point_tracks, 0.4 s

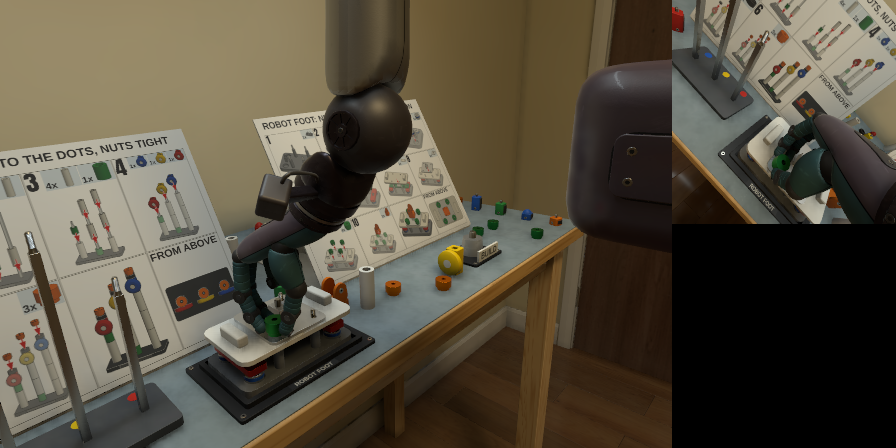R -67 107 496, 5 95 30, -86 -11 50, 13, tips 15 32 124, 23 60 124, 6 61 124, -10 43 56, -22 41 51. Base. Camera 329, -6 -95 -31
0: (262.3, 215.8, 0.460)
1: (285.8, 323.9, 0.488)
2: (261.6, 317.3, 0.505)
3: (0.015, 0.032, 0.124)
4: (0.023, 0.060, 0.124)
5: (0.006, 0.061, 0.124)
6: (-0.010, 0.043, 0.056)
7: (-0.022, 0.041, 0.051)
base: (0.000, 0.000, 0.000)

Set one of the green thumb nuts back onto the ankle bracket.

0: (260.9, 214.8, 0.461)
1: (273.3, 323.1, 0.490)
2: (271.1, 314.3, 0.508)
3: (0.017, 0.048, 0.119)
4: (0.022, 0.055, 0.123)
5: (0.006, 0.054, 0.121)
6: (-0.010, 0.043, 0.055)
7: (-0.021, 0.041, 0.051)
